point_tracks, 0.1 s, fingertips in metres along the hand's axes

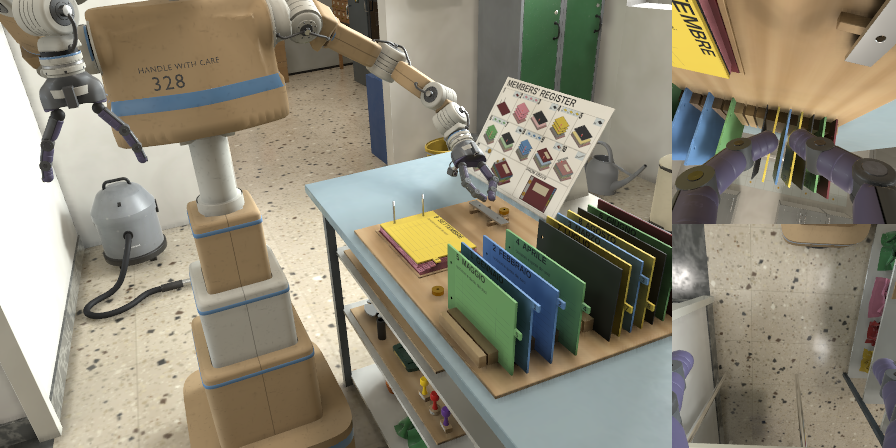R -395 -98 903, 10 88 46, 94 -24 25, 126, tips 0 -74 146, 0 74 147. L 356 -67 1303, 28 85 -44, 90 -7 44, 7, tips 0 12 146, 0 -12 146. Base. Camera 679, -10 -88 -46
0: (70.9, 90.3, 0.848)
1: (46.5, 172.5, 0.884)
2: (140.0, 153.9, 0.922)
3 thumb: (0.000, -0.074, 0.146)
4 index: (0.000, 0.074, 0.147)
10: (466.2, 154.2, 1.356)
11: (490.1, 194.4, 1.309)
12: (481.2, 194.9, 1.297)
13 thumb: (0.000, 0.012, 0.146)
14 index: (0.000, -0.012, 0.146)
base: (0.000, 0.000, 0.000)

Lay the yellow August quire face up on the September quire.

0: (70.9, 90.3, 0.848)
1: (46.5, 172.6, 0.885)
2: (140.0, 153.9, 0.922)
10: (479.0, 158.1, 1.343)
11: (504.3, 199.4, 1.302)
12: (494.5, 201.4, 1.293)
13 thumb: (0.000, 0.011, 0.146)
